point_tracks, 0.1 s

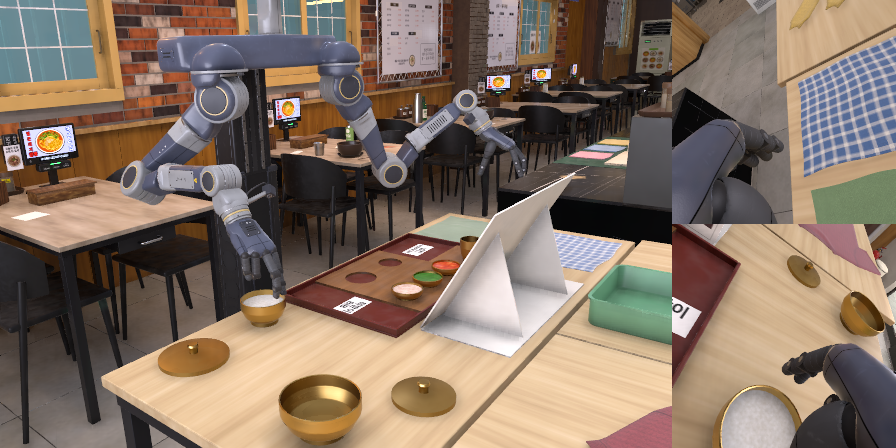R -152 124 1219, 4 96 29, 64 20 -74, 96, tips 15 -12 123, 24 105 124, 6 106 125, -10 40 66, -22 39 60. L 494 -154 1739, 4 96 28, -94 -6 34, 96, tips 15 12 123, 21 -106 124, 4 -106 125, -13 -107 122, -28 -104 102. Base. Camera 547, -4 -96 -28
0: (258.0, 227.4, 1.184)
1: (248.0, 274.5, 1.262)
2: (278.1, 289.7, 1.176)
3: (0.015, -0.012, 0.123)
4: (0.024, 0.105, 0.124)
5: (0.006, 0.106, 0.125)
6: (-0.010, 0.040, 0.066)
7: (-0.022, 0.039, 0.060)
10: (501.4, 131.4, 1.705)
11: (479.9, 170.9, 1.759)
12: (519.9, 172.2, 1.719)
13: (0.015, 0.012, 0.123)
14: (0.021, -0.106, 0.124)
15: (0.004, -0.106, 0.125)
16: (-0.013, -0.107, 0.122)
17: (-0.028, -0.104, 0.102)
base: (0.000, 0.000, 0.000)

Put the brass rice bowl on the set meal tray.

0: (256.1, 233.9, 1.185)
1: (246.1, 280.6, 1.263)
2: (276.0, 296.2, 1.176)
4: (0.024, 0.106, 0.125)
7: (-0.021, 0.039, 0.060)
10: (501.5, 131.4, 1.705)
11: (480.0, 170.9, 1.759)
12: (520.0, 172.2, 1.719)
